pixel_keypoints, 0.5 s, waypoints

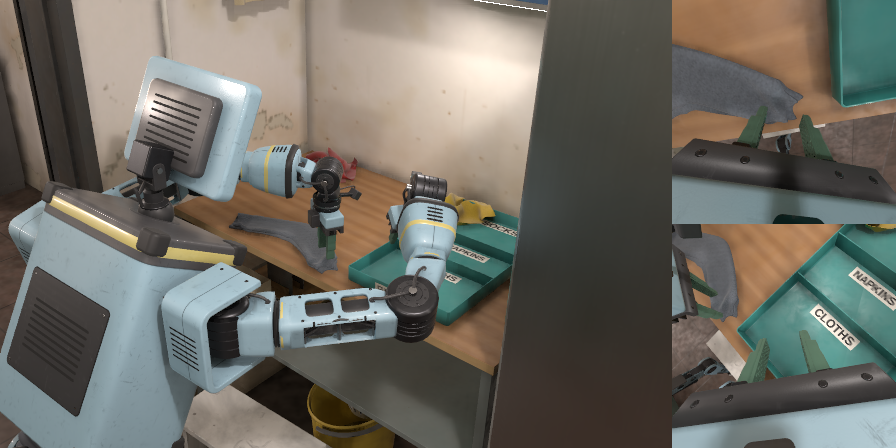R 159 30 1701, -16 47 87, 96 -12 25, 43. L -25 62 1813, -2 86 52, 37 49 -79, 46. Base. Camera 969, 0 -88 -47

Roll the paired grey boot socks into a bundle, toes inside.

R579481500 L490493511495564509485542512 B500500500
